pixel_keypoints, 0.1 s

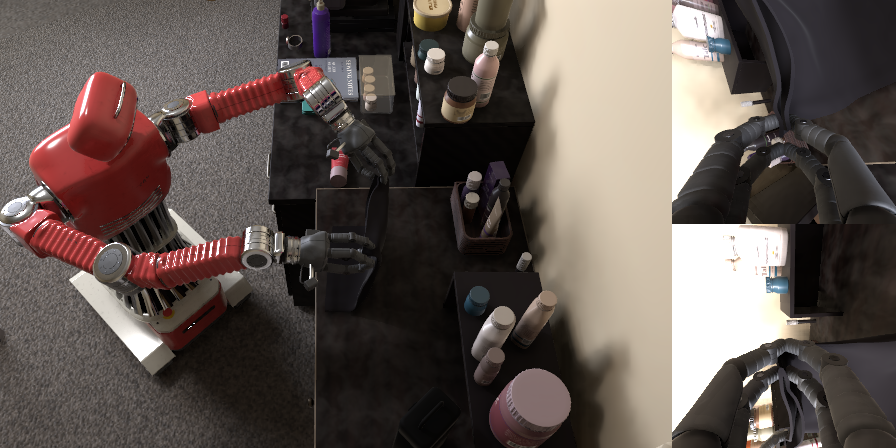R 67 69 1259, 99 8 15, -17 56 81, 0, tips 18 -3 147, 18 7 148, -18 6 148, -18 -10 148. L 116 -119 1399, 62 75 23, -47 13 87, 1, tips 19 7 147, 18 -11 147, -18 -5 147, -18 4 147. Camera 1300, 0 -56 -83

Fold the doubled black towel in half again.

R475540500531541498529550502t500525484i500462474m500461472r500540474 L516367500545426498548424502t499473483i500539476m500535476r500465475
